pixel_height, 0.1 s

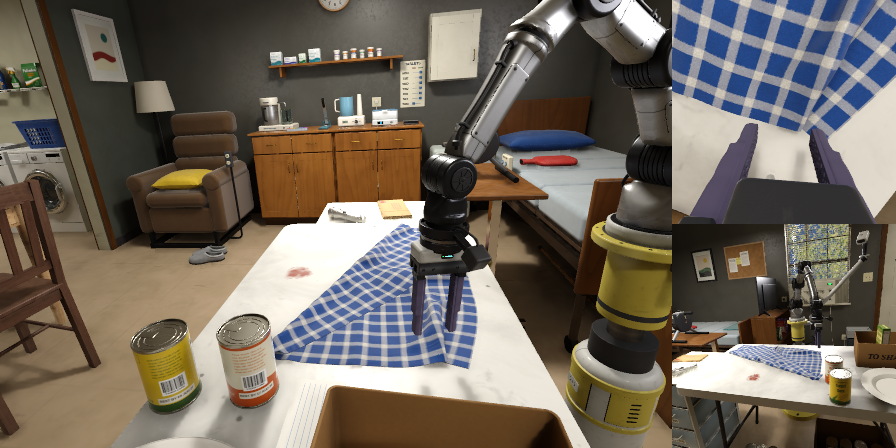R 134 351 476, -5 100 -1, 99 6 16, 45. Camera 419, -2 34 94, 100 6 0

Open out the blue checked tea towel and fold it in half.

R456328063501496495500
